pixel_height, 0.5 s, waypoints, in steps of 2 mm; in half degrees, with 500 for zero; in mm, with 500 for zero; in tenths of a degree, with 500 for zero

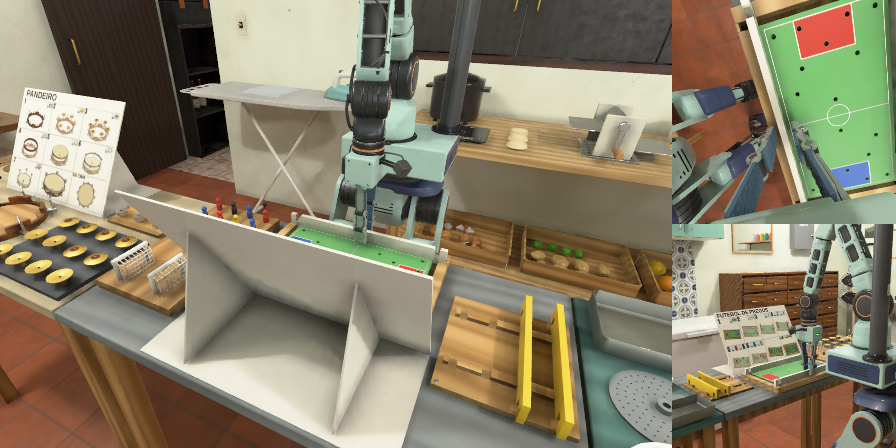R 67 423 703, 0 100 0, -42 0 -91, 26. Base. Camera 1296, 1 50 86, 100 -1 0

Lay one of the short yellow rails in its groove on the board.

R365218451500501500500 B500500500
